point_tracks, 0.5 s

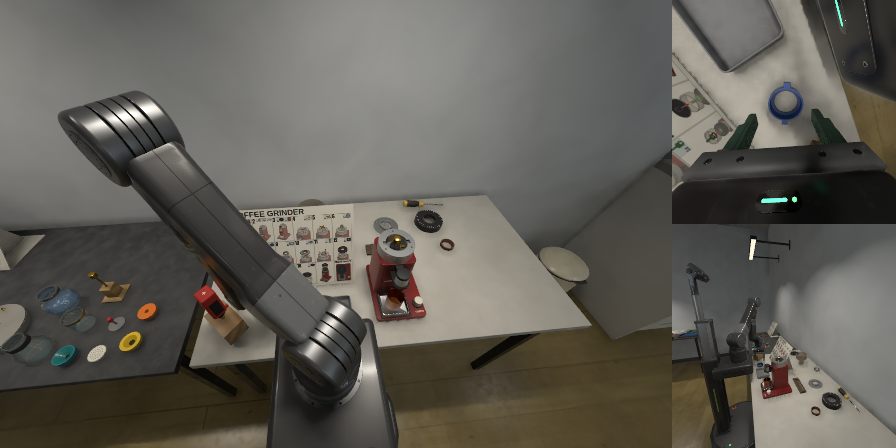R -176 273 757, 1 69 73, -31 69 -65, 78. Base. Camera 813, 0 -69 -73
0: (271.3, 291.7, 0.670)
1: (285.8, 296.2, 0.789)
2: (271.4, 325.1, 0.726)
base: (0.000, 0.000, 0.000)

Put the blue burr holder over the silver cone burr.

0: (272.0, 297.1, 0.686)
1: (286.0, 300.7, 0.805)
2: (271.9, 329.3, 0.742)
